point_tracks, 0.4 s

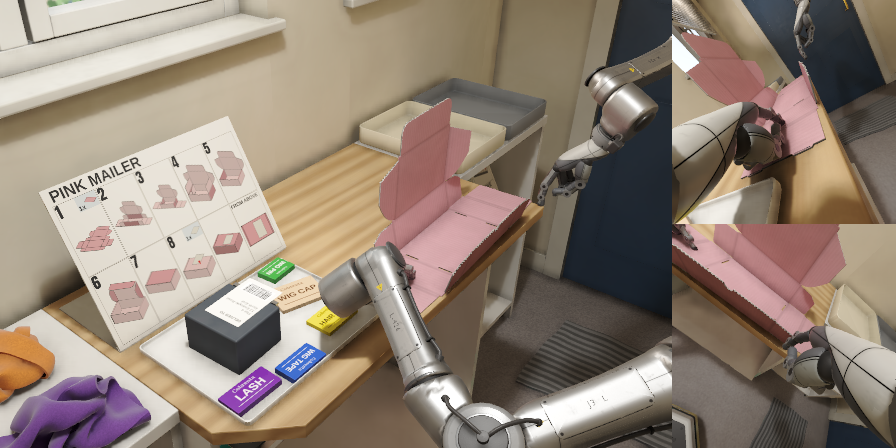R 512 -45 1432, 16 90 41, -79 -13 60, 0, tips 27 86 101, 31 118 131, 5 43 74, -11 41 63. L 111 152 1299, 17 61 78, -40 76 -51, 0, tips 27 -86 102, 31 -119 131, 5 -43 69, -10 -40 63. Base. Camera 1591, 0 -85 -52
0: (572.3, 149.3, 1.383)
1: (578.0, 202.5, 1.426)
2: (568.7, 201.4, 1.438)
3: (0.027, 0.086, 0.101)
4: (0.031, 0.118, 0.131)
5: (0.005, 0.043, 0.074)
6: (-0.011, 0.041, 0.063)
10: (384.9, 266.6, 1.205)
11: (390.1, 305.1, 1.293)
12: (393.8, 296.7, 1.304)
13: (0.027, -0.086, 0.102)
14: (0.031, -0.119, 0.131)
15: (0.005, -0.043, 0.069)
16: (-0.010, -0.040, 0.063)
base: (0.000, 0.000, 0.000)

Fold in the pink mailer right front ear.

0: (556.0, 156.9, 1.423)
1: (559.2, 209.6, 1.463)
2: (550.2, 208.3, 1.475)
3: (0.028, 0.085, 0.102)
5: (0.006, 0.043, 0.070)
10: (385.7, 270.0, 1.213)
11: (389.5, 310.2, 1.298)
12: (393.2, 302.0, 1.309)
13: (0.027, -0.085, 0.102)
14: (0.029, -0.095, 0.137)
15: (0.006, -0.043, 0.069)
16: (-0.010, -0.040, 0.064)
